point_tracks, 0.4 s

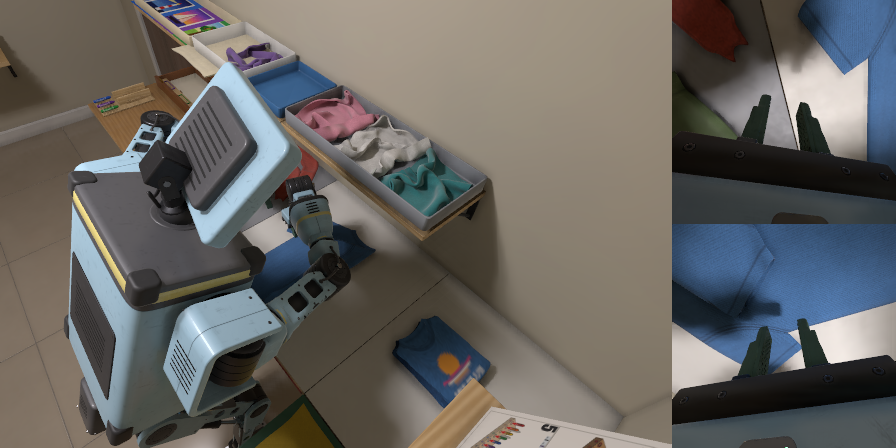R -121 24 1309, -6 63 78, -82 42 -40, 32. L -240 -82 1370, 7 59 80, 23 77 -59, 32. Base. Camera 1831, 3 -66 -75
0: (299.0, 206.8, 1.216)
1: (306.0, 226.8, 1.320)
2: (292.9, 233.2, 1.299)
10: (260.2, 176.8, 1.274)
11: (268.6, 205.5, 1.355)
12: (266.8, 194.7, 1.385)
base: (0.000, 0.000, 0.000)

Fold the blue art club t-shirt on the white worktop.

0: (278.6, 214.2, 1.188)
1: (287.7, 234.5, 1.290)
2: (274.2, 241.5, 1.269)
10: (269.3, 178.9, 1.281)
11: (279.5, 206.2, 1.364)
12: (275.2, 196.1, 1.393)
